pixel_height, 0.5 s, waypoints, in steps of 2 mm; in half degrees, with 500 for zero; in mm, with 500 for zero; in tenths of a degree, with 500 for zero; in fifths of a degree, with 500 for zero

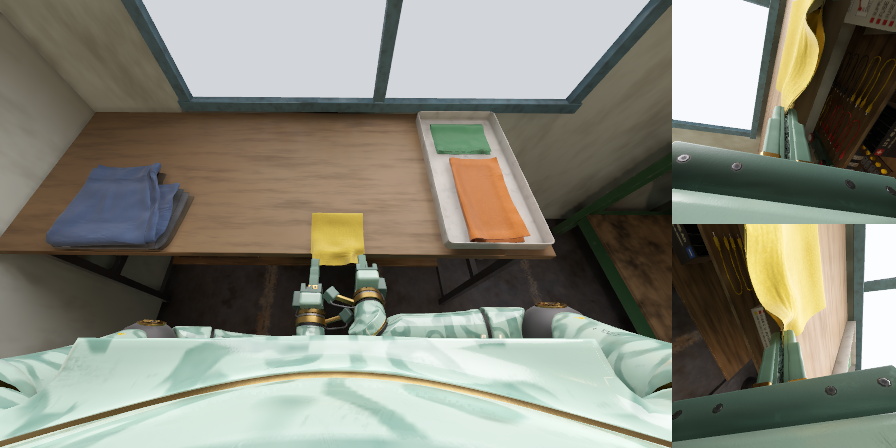R 68 619 244, -1 47 88, 0 -88 47, 3. L -53 611 231, 2 9 100, 0 100 -9, 2. Base. Head 0 60. Camera 1408, 0 87 50, 100 0 0

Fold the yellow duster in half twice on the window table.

R361260395500500500498 L314263398498500500498
